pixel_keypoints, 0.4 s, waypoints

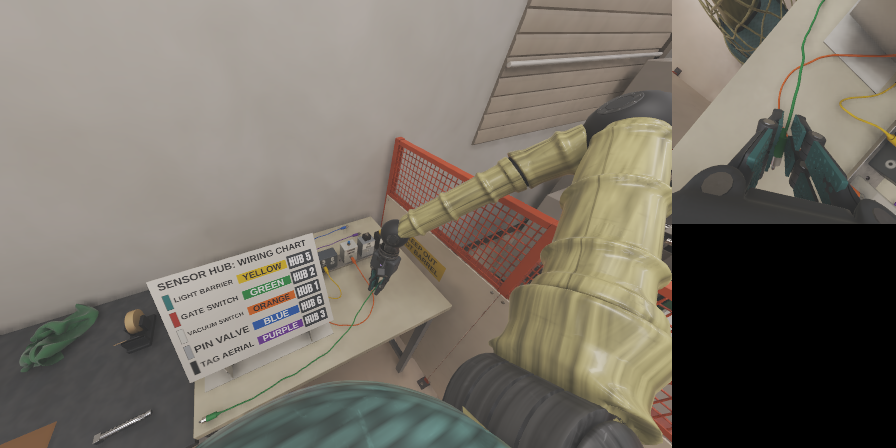R 147 223 805, -14 84 52, -75 -44 50, 14. Base. Camera 1678, 0 -76 -65

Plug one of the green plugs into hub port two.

R517527528514568530510566513 B500500500
